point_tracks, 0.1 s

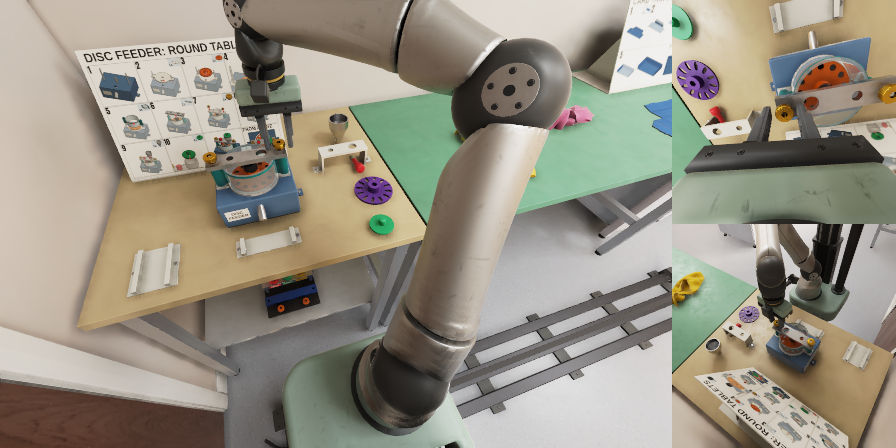R -121 -174 549, 0 61 79, -98 15 -12, 36. Base. Camera 485, 0 -62 -79
0: (265.9, 81.4, 0.454)
1: (291.1, 139.2, 0.552)
2: (264.4, 142.2, 0.546)
base: (0.000, 0.000, 0.000)

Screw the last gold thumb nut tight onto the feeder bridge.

0: (265.9, 81.4, 0.454)
1: (282.6, 140.2, 0.550)
2: (273.1, 141.2, 0.548)
